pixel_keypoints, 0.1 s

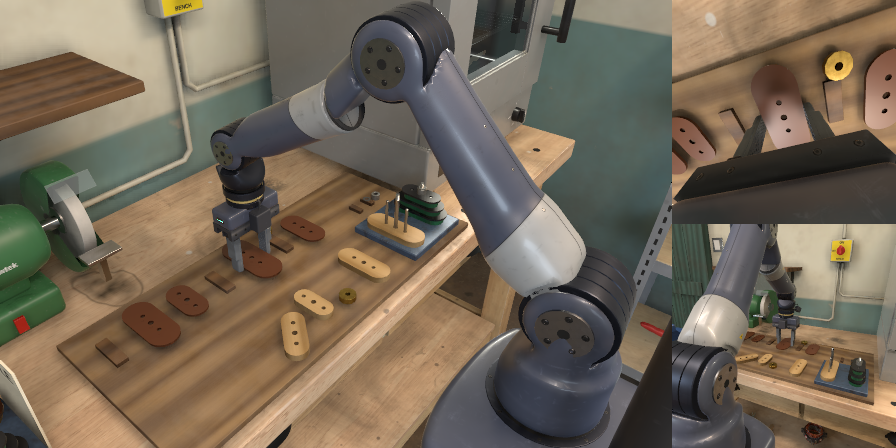R -153 57 1002, 0 82 58, 64 -44 62, 55. Base. Camera 1536, 0 -82 -58

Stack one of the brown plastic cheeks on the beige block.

R410453493402550496429525490 B500500500
